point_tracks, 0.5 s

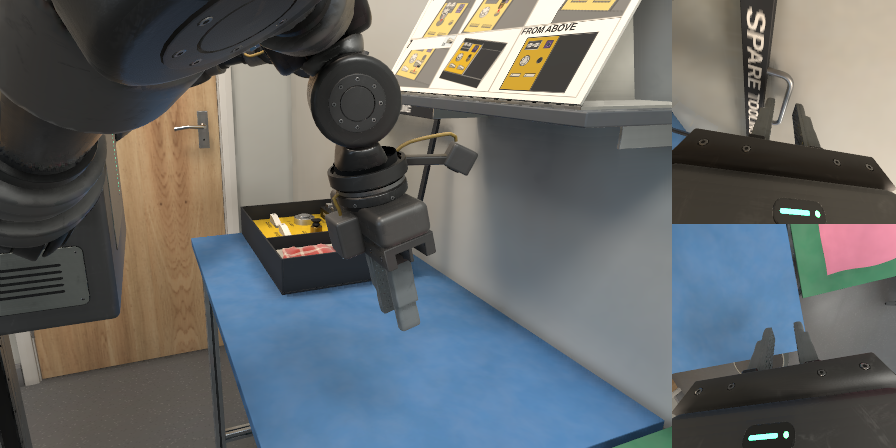R 61 82 483, 23 90 38, 36 28 -89, 28. L 127 -332 1178, 95 27 18, 30 -94 -18, 26. Base. Camera 434, 1 -95 -30
0: (372.0, 194.4, 0.438)
1: (385.7, 296.0, 0.504)
2: (408.8, 317.0, 0.462)
10: (340.8, 68.9, 1.156)
11: (390.8, 75.8, 1.174)
12: (384.7, 94.7, 1.182)
base: (0.000, 0.000, 0.000)

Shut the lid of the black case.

0: (372.1, 194.6, 0.438)
1: (385.8, 296.1, 0.505)
2: (408.9, 317.1, 0.462)
10: (347.5, 71.4, 1.160)
11: (395.7, 83.1, 1.180)
12: (393.1, 91.4, 1.184)
